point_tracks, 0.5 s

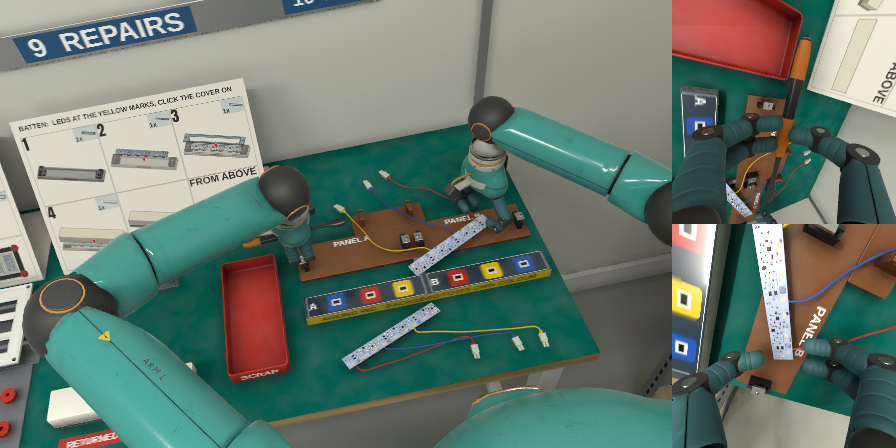R 264 -13 1121, 10 63 77, -56 -60 57, 37, tips 0 -28 130, 12 26 131, -12 26 130. L -76 19 1028, -3 25 97, -38 -90 22, 6, tips 0 12 129, 12 -9 130, -12 -13 128. Base. Camera 910, -10 -64 -76
0: (484.0, 170.3, 1.029)
1: (489.1, 225.2, 1.105)
2: (467.7, 206.8, 1.137)
3: (0.000, -0.028, 0.130)
4: (0.012, 0.026, 0.131)
5: (-0.012, 0.026, 0.130)
10: (286.6, 215.1, 0.912)
11: (287.2, 227.1, 1.031)
12: (292.8, 241.0, 1.025)
13: (0.000, 0.012, 0.129)
14: (0.012, -0.009, 0.130)
15: (-0.012, -0.013, 0.128)
base: (0.000, 0.000, 0.000)

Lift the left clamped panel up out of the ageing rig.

0: (462.9, 182.3, 1.011)
1: (469.8, 237.7, 1.086)
2: (448.4, 218.7, 1.119)
3: (0.000, -0.029, 0.130)
10: (286.6, 215.1, 0.912)
11: (287.9, 228.7, 1.030)
12: (292.2, 239.4, 1.026)
13: (0.000, 0.002, 0.123)
14: (0.012, 0.004, 0.123)
15: (-0.012, -0.006, 0.124)
